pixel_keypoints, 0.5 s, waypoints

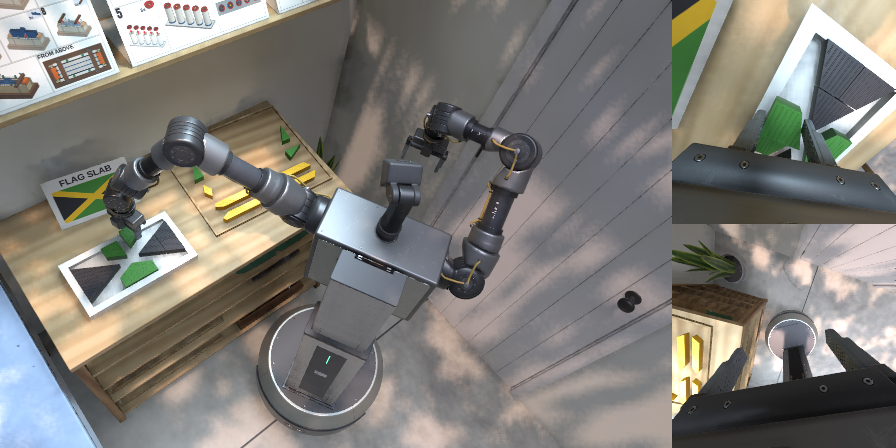R 284 -210 1740, -17 52 84, 92 39 -5, 110. L -648 21 1632, -17 52 84, 82 54 -16, 51. Base. Camera 1574, 17 -52 -84

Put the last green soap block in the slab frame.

R594371500 L287484497300522497286505497 B500500500
